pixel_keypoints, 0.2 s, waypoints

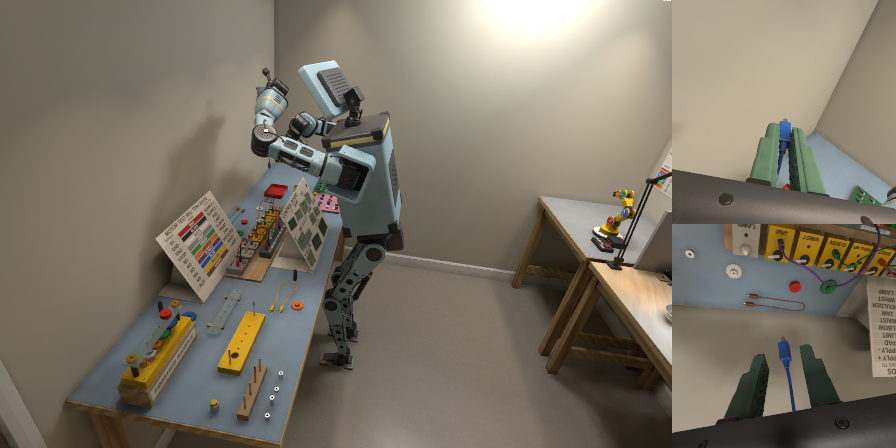R -294 -327 1860, -59 76 27, 26 50 -83, 32. L -344 -615 1761, -47 -20 86, 88 -19 44, 11. Base. Camera 995, 8 -87 -49

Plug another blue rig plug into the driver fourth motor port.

R451374507436401502438407503 L435301500429305498425306502 B500500500
